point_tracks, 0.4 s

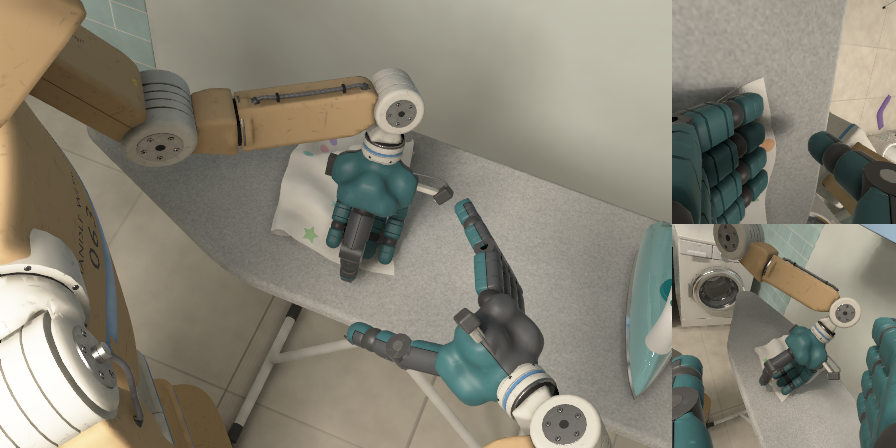R 105 74 1167, -50 -54 68, 76 -65 4, 156, tips 0 -96 181, 43 93 184, 14 93 184, -14 93 184, -43 93 184. L 31 44 1513, -19 81 56, -25 51 -82, 41, tips 0 38 181, 43 -29 184, 14 -29 184, -14 -29 184, -43 -29 184. Camera 2240, 5 -51 -86
0: (484.1, 348.3, 1.086)
1: (367.5, 334.0, 1.164)
2: (479.4, 236.7, 1.171)
3: (0.000, -0.096, 0.181)
4: (0.043, 0.093, 0.184)
5: (0.014, 0.093, 0.184)
6: (-0.014, 0.093, 0.184)
7: (-0.043, 0.093, 0.184)
10: (371.6, 186.8, 1.446)
11: (350.6, 262.3, 1.488)
12: (360.0, 241.2, 1.538)
13: (0.000, 0.038, 0.181)
14: (0.043, -0.029, 0.184)
15: (0.014, -0.029, 0.184)
16: (-0.014, -0.029, 0.184)
17: (-0.043, -0.029, 0.184)

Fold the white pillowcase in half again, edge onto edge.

0: (484.0, 347.9, 1.086)
1: (367.3, 333.6, 1.165)
2: (479.2, 236.3, 1.171)
10: (367.5, 196.5, 1.448)
11: (346.4, 270.2, 1.492)
12: (354.7, 253.2, 1.534)
13: (0.000, 0.029, 0.179)
14: (0.043, -0.026, 0.184)
15: (0.014, -0.026, 0.184)
16: (-0.014, -0.026, 0.184)
17: (-0.043, -0.026, 0.184)
